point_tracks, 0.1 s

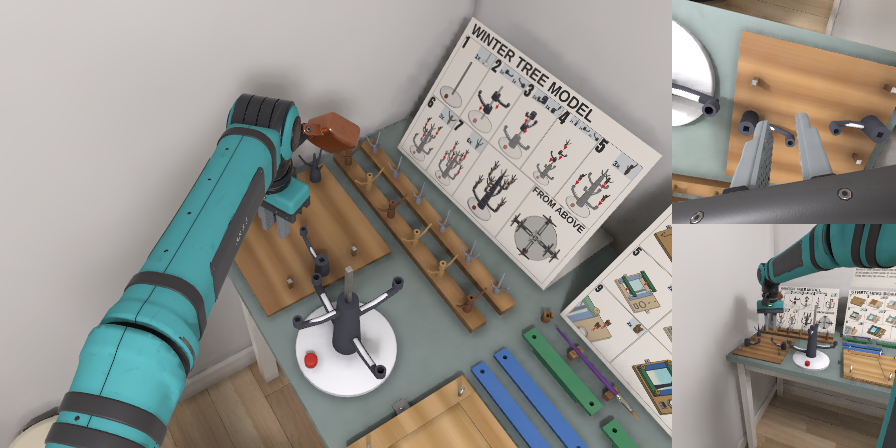R -99 3 971, -1 59 81, -83 -45 31, 22. Base. Camera 925, 0 -58 -81
0: (269.3, 177.6, 0.874)
1: (285.4, 230.8, 0.964)
2: (264.7, 219.1, 0.978)
base: (0.000, 0.000, 0.000)

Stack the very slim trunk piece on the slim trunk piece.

0: (263.5, 168.6, 0.898)
1: (275.3, 224.3, 0.985)
2: (263.9, 206.8, 1.006)
